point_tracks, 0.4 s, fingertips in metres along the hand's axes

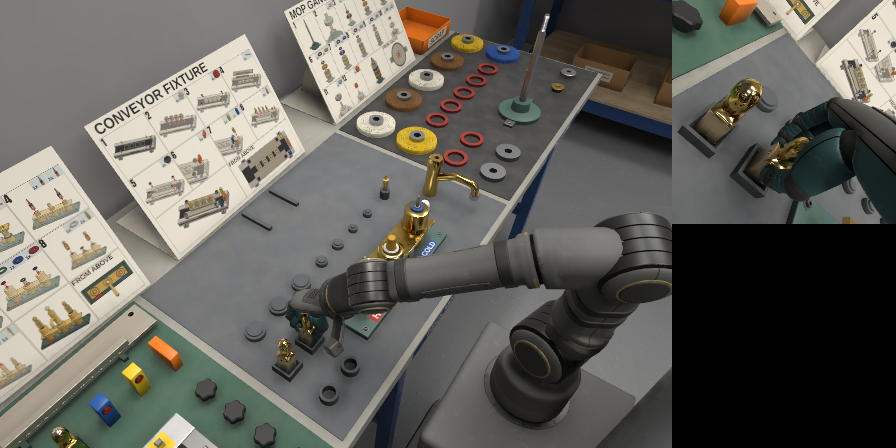R -45 177 853, 0 70 72, -81 -42 41, 19, tips 13 25 104, 19 57 105, 5 56 105. Base. Camera 779, -1 -69 -72
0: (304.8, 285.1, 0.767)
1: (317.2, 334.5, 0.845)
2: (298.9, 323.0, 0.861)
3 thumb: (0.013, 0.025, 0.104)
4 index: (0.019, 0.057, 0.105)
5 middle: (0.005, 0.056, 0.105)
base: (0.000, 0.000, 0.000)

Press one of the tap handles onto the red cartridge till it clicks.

0: (310.4, 256.2, 0.733)
1: (319.1, 308.2, 0.815)
2: (307.2, 301.0, 0.824)
3 thumb: (0.017, 0.056, 0.088)
4 index: (0.017, 0.039, 0.099)
5 middle: (0.004, 0.040, 0.097)
